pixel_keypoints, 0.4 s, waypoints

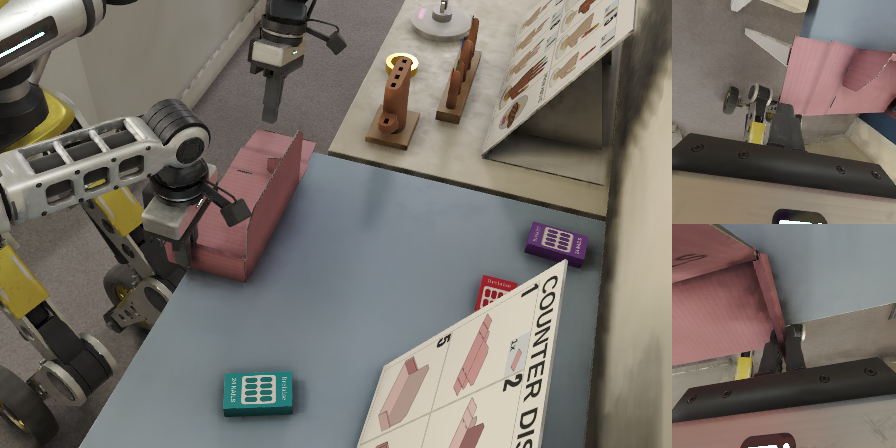R -199 38 951, -10 66 74, -31 69 -66, 6. L -105 -175 1144, -18 88 44, -28 38 -88, 0. Base. Camera 753, 3 -68 -73

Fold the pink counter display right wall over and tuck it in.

R345449502356529503345555500 L448223504432337502438331505
